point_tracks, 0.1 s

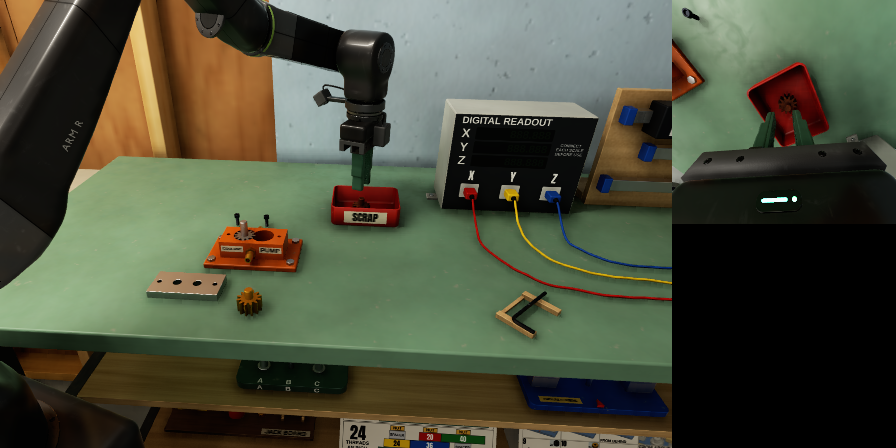R 48 -82 834, -2 87 49, 42 -44 79, 24. Camera 415, 2 -87 -49
0: (363.5, 116.8, 0.775)
1: (356.0, 183.8, 0.817)
2: (364.6, 175.4, 0.852)

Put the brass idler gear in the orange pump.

0: (357.6, 111.8, 0.747)
1: (349.9, 181.5, 0.788)
2: (359.3, 173.0, 0.823)
